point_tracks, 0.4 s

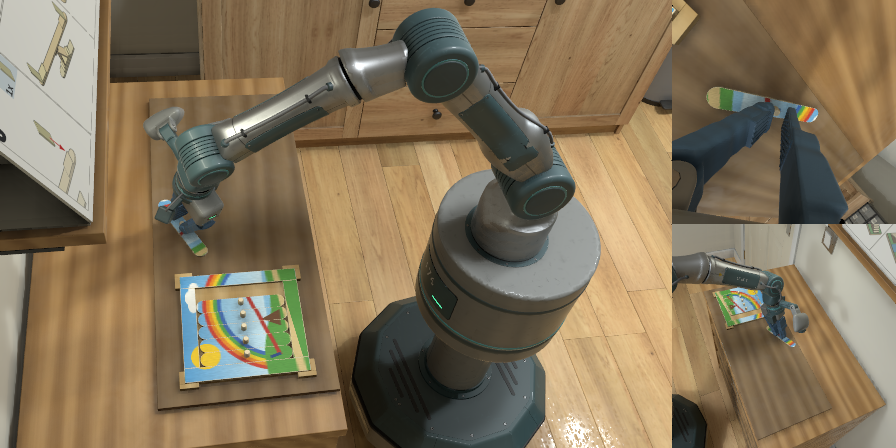R -280 -16 1386, -32 36 88, -57 -81 12, 14. Camera 1143, 10 -61 -78
0: (191.1, 188.2, 1.280)
1: (186.1, 222.0, 1.383)
2: (175.9, 206.7, 1.388)

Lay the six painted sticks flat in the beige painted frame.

0: (190.3, 191.6, 1.284)
1: (185.6, 225.5, 1.387)
2: (175.5, 210.3, 1.392)
